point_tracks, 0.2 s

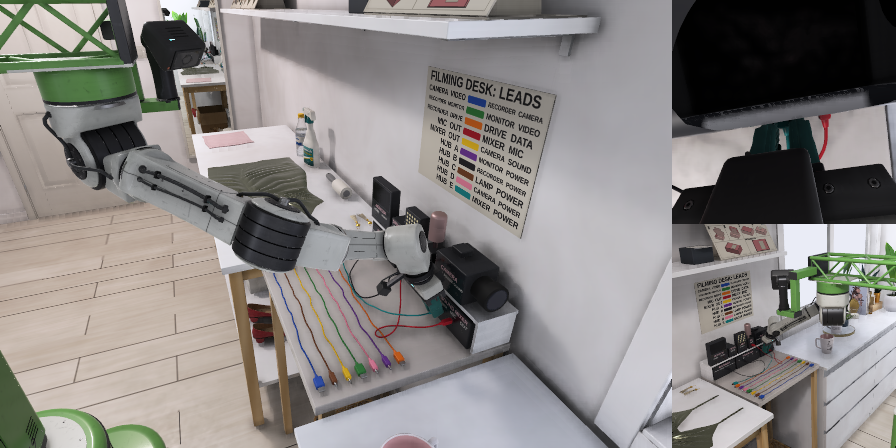R 235 202 961, 39 72 57, 35 45 -82, 15. Base. Camera 1492, -1 -88 -48
0: (419.4, 274.4, 0.894)
1: (429.1, 302.6, 0.976)
2: (437.2, 311.6, 0.947)
base: (0.000, 0.000, 0.000)

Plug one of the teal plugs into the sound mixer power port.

0: (420.7, 274.5, 0.895)
1: (432.4, 304.2, 0.971)
2: (437.0, 309.4, 0.955)
